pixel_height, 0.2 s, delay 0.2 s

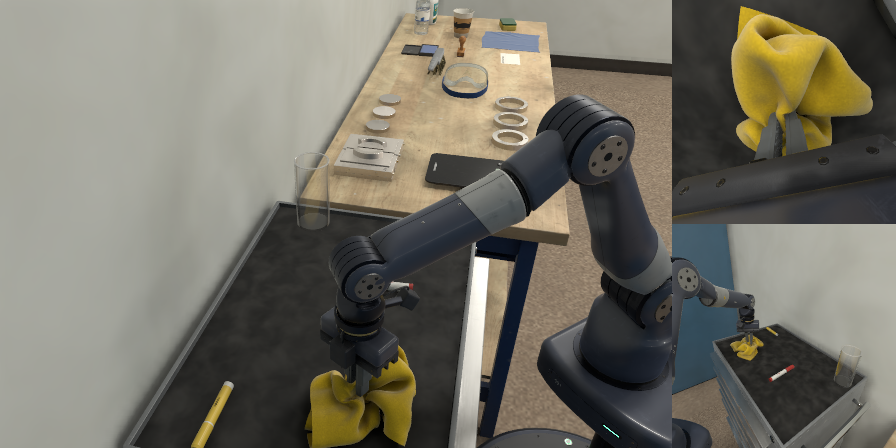R 31 717 610, 0 100 0, 72 0 -69, 8. Camera 756, 0 57 82, 100 0 0

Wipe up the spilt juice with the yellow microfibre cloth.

R357385035500500500497
